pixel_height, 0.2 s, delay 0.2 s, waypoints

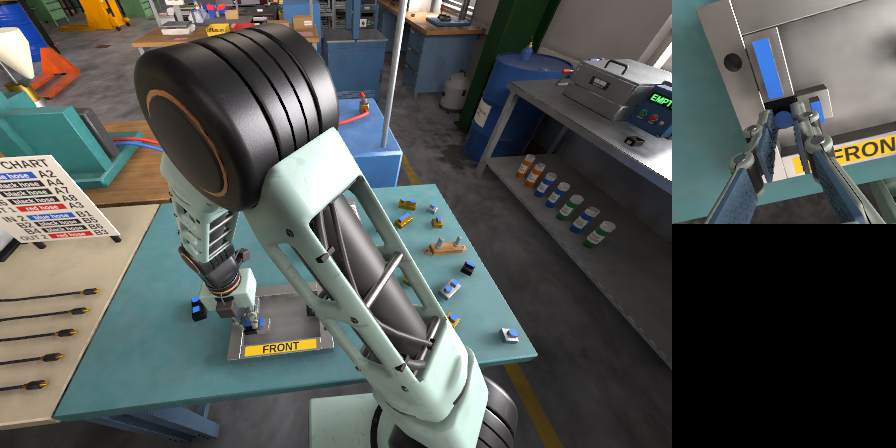R -220 644 285, 1 100 0, 99 -1 12, 17. Base. Camera 703, 0 72 69, 100 0 0

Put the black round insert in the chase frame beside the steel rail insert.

R247320058500499500510 B500501500
